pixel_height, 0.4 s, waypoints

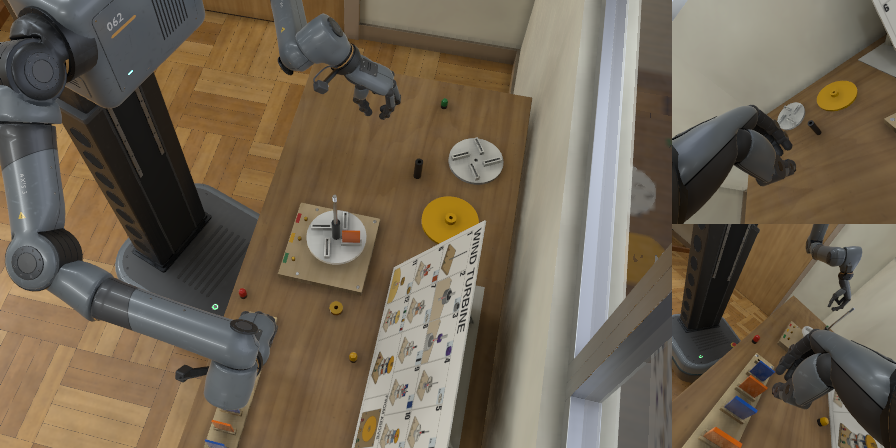R -178 1239 452, 3 99 12, 19 -12 97, 12, tips 17 33 123, 25 61 125, 6 61 125, -13 40 67. L 59 1181 949, 3 100 0, -100 3 9, 14, tips 17 -32 123, 25 -62 124, 6 -63 124, -13 -40 67. Base. Camera 1337, -2 87 49, 100 2 0

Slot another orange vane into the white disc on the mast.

R246349061499500500501t500500500i500500500m500500500r500500500 L375110156500500500501t500501500i500500501m500500500r500500500
